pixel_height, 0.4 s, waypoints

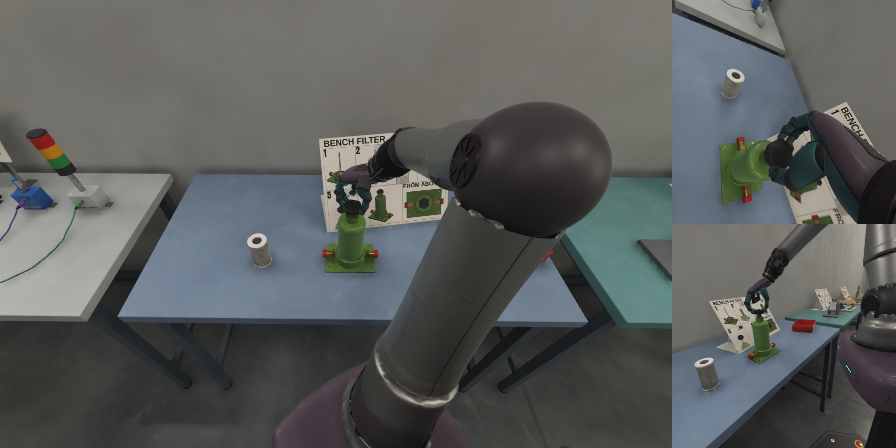R 44 517 547, 1 100 0, -77 1 64, 42, tips 16 19 124, 24 76 125, 6 75 125, -10 42 56, -22 42 51. Base. Camera 742, 0 73 68, 100 0 0

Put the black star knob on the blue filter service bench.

R352204226499390501485t503537487i497480495m499482494r500500500l500500500 B500500500
